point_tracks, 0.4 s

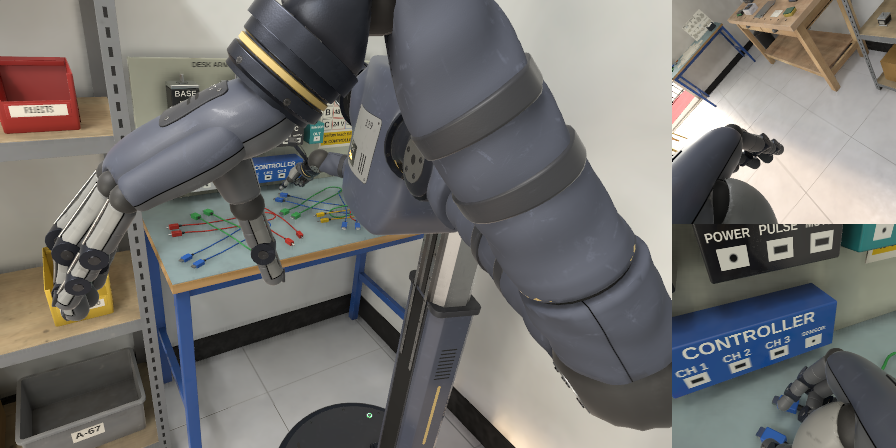R -181 -137 1528, -70 59 41, 15 -44 89, 16, tips 15 25 125, 15 69 125, 6 43 74, -10 40 66, -21 39 60. L -102 34 296, -9 88 46, 97 -3 24, 96, tips 15 12 123, 21 -106 124, 4 -106 125, -13 -107 122, -28 -104 102. Base. Camera 666, 9 -88 -46
0: (306.1, 161.5, 1.479)
1: (281.8, 185.6, 1.512)
2: (284.4, 181.8, 1.544)
3: (0.015, 0.025, 0.125)
4: (0.015, 0.069, 0.125)
5: (0.006, 0.043, 0.074)
6: (-0.010, 0.040, 0.066)
7: (-0.021, 0.039, 0.060)
10: (169.3, 92.2, 0.241)
11: (270.6, 268.6, 0.310)
12: (89.9, 277.9, 0.282)
13: (0.015, 0.012, 0.123)
14: (0.021, -0.106, 0.124)
15: (0.004, -0.106, 0.125)
16: (-0.013, -0.107, 0.122)
17: (-0.028, -0.104, 0.102)
base: (0.000, 0.000, 0.000)

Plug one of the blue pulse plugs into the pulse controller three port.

0: (310.7, 162.7, 1.509)
1: (286.0, 184.9, 1.546)
2: (289.0, 181.3, 1.577)
4: (0.014, 0.069, 0.126)
10: (169.7, 91.5, 0.241)
11: (270.7, 268.2, 0.310)
12: (90.0, 277.4, 0.282)
